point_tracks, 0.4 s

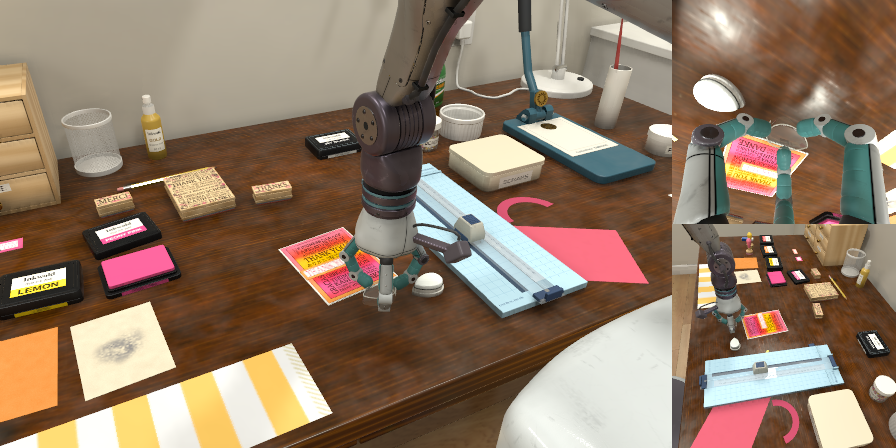R 58 85 676, 0 83 55, -89 25 -37, 29, tips 0 -21 110, 18 10 111, -19 11 111. Camera 1227, 0 -83 -55
0: (387.0, 209.6, 0.610)
1: (399.0, 286.2, 0.685)
2: (365.0, 297.9, 0.667)
3: (0.000, -0.021, 0.110)
4: (0.018, 0.010, 0.111)
5: (-0.019, 0.011, 0.111)

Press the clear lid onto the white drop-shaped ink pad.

0: (422.3, 191.6, 0.623)
1: (425.7, 270.3, 0.696)
2: (402.9, 277.9, 0.683)
3: (0.000, -0.014, 0.107)
4: (0.005, 0.003, 0.103)
5: (-0.007, 0.004, 0.104)
